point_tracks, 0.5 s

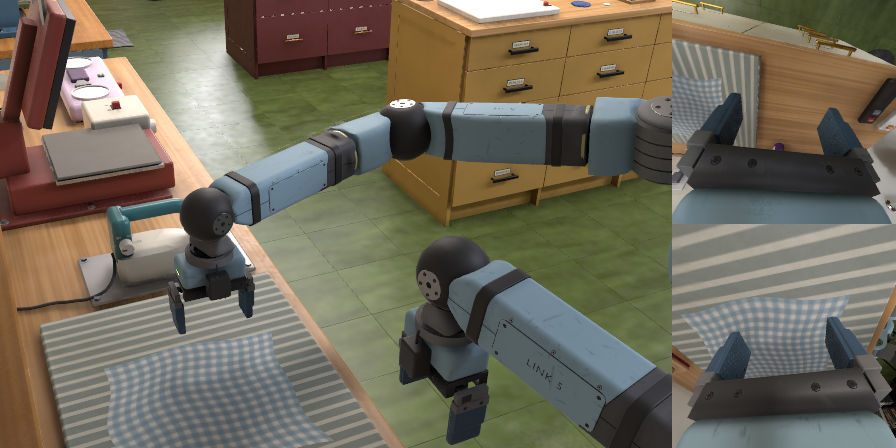R -188 136 1193, -3 86 50, 90 -19 38, 94. L 117 200 889, -2 86 50, 42 47 -78, 94. Camera 1674, 2 -86 -50
0: (208.0, 245.3, 1.132)
1: (175.2, 320.7, 1.171)
2: (247.1, 303.4, 1.215)
10: (447.6, 313.5, 0.829)
11: (465.2, 431.9, 0.845)
12: (412.4, 367.8, 0.934)

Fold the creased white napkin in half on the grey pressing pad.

0: (208.0, 262.8, 1.137)
1: (176.1, 337.6, 1.176)
2: (247.8, 319.3, 1.218)
10: (447.6, 313.4, 0.829)
11: (465.2, 431.8, 0.845)
12: (412.4, 367.6, 0.934)
